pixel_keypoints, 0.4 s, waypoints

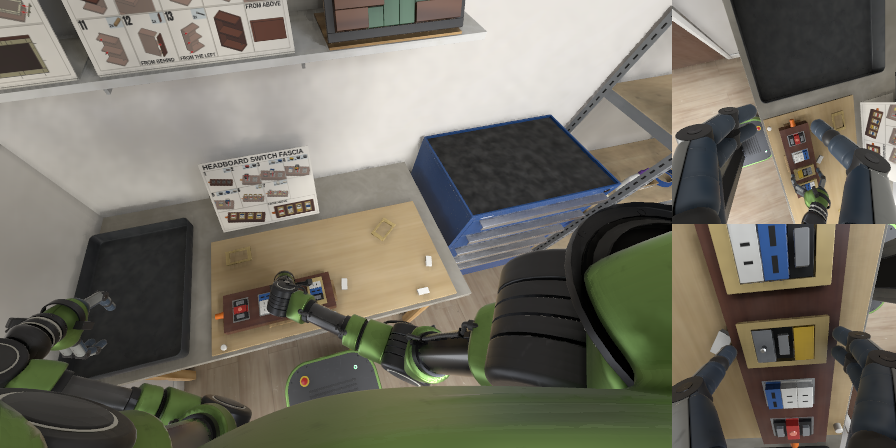R -159 253 943, 0 51 86, 24 84 -49, 106, tips 0 -62 145, 12 60 147, -12 61 146. L -523 225 599, -19 36 91, 9 -92 38, 59, tips 0 39 145, 12 -38 147, -12 -38 146. Base. Head -14 59. Camera 1010, 0 -52 -86

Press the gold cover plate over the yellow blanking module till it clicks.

R449588493451577497457634489t500500500i500501500m500500500 L227646500274621500259677500t500500500i500500500m500500500 B500500500 E501500
